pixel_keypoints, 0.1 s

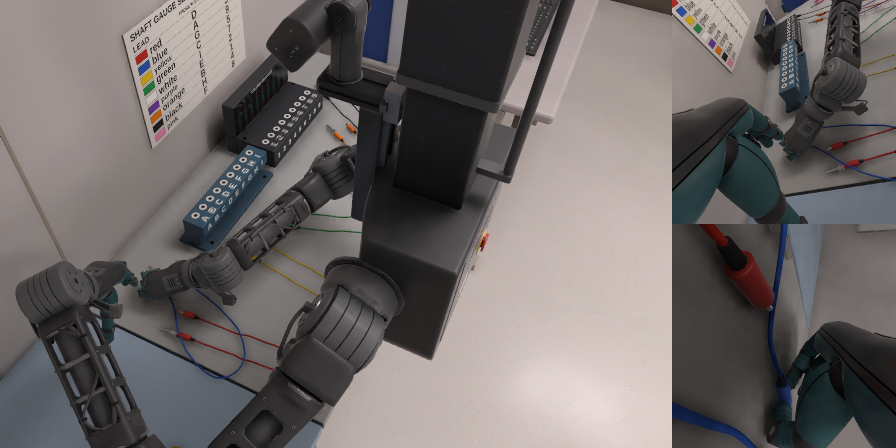R -406 127 1385, -46 -11 88, -83 39 -39, 6, tips 17 32 106, 18 61 108, 6 43 74, -10 40 66. L -381 148 1074, -3 65 76, -10 75 -65, 96, tips 15 12 123, 21 -106 124, 4 -106 125, -13 -107 122. Base. Camera 1148, 3 -65 -76

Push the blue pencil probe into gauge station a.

R333597502326579501319584503t500503500i500495500m500500500r500500500 L268562500 B500500500
